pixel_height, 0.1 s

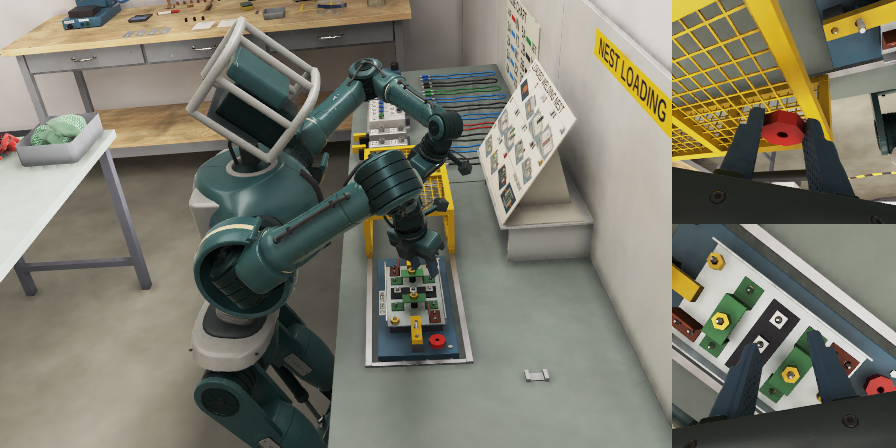R 105 858 1175, 20 95 23, 73 2 -68, 38. L 106 788 1402, -36 89 28, -61 1 -79, 32. Base. Camera 986, -6 52 85, 99 11 0

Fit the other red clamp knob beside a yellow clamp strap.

R426276123495516508500 L411195197499492500468 B500500500
